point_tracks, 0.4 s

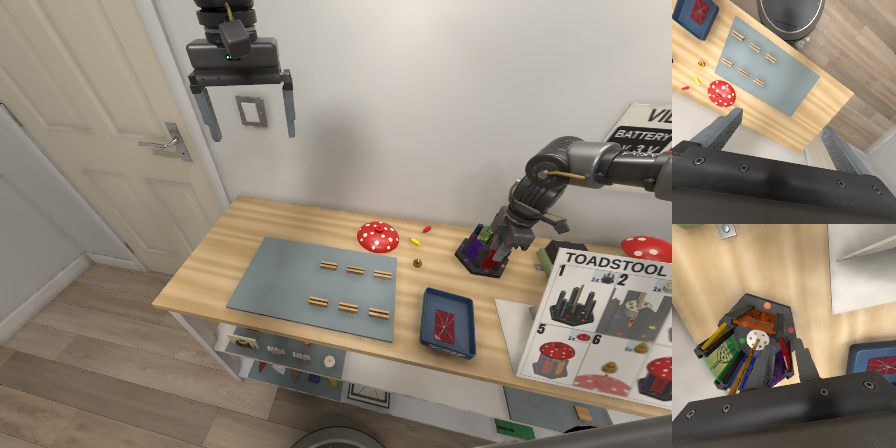R 445 77 695, 0 72 70, -20 68 -71, 28. L -135 -154 413, 0 72 70, -99 9 -9, 110. Base. Camera 629, 0 -72 -70
0: (517.2, 219.4, 0.612)
1: (493.2, 244.5, 0.712)
2: (497.6, 257.6, 0.679)
10: (232.3, 40.1, 0.329)
11: (212.2, 131.6, 0.407)
12: (292.9, 127.2, 0.419)
base: (0.000, 0.000, 0.000)

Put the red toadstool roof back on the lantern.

0: (518.2, 217.9, 0.608)
1: (493.9, 243.3, 0.708)
2: (498.4, 256.5, 0.675)
10: (231.9, 39.9, 0.328)
11: (211.9, 131.6, 0.406)
12: (292.7, 127.2, 0.418)
